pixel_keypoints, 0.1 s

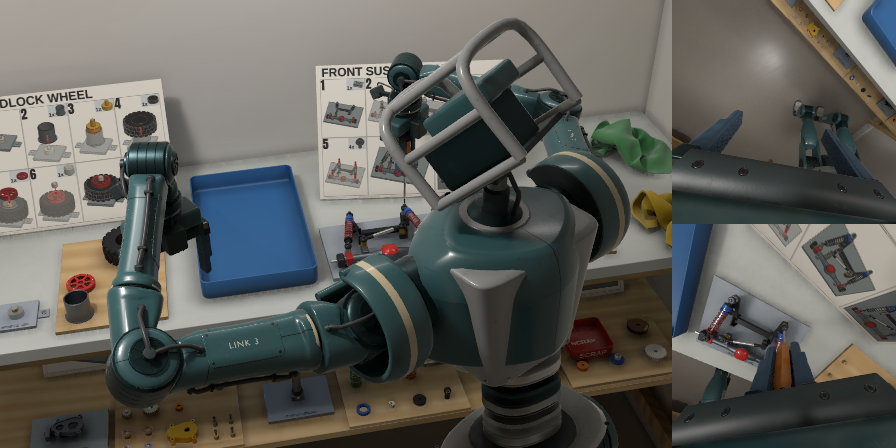R 142 -127 1982, 3 81 58, 61 -47 63, 20. L -252 85 1458, 4 81 58, 79 -38 49, 110. Base. Camera 1213, -3 -81 -58

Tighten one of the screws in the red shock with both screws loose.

R567335501562415502571404500 L325485500 B500500500
